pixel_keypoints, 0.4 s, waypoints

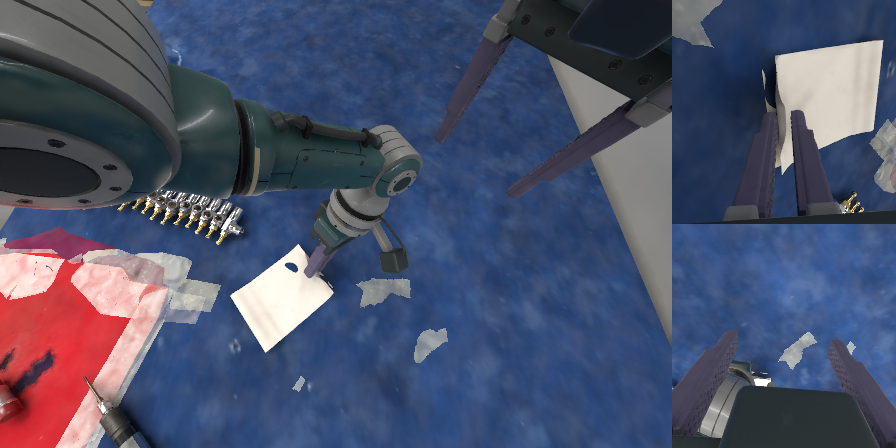R 148 -69 228, 0 36 93, 66 70 -27, 80. L -36 76 394, -39 61 69, -66 33 -67, 12. Camera 1239, 0 -36 -93

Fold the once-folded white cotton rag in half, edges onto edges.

R785171500 L493503386462576426481556439
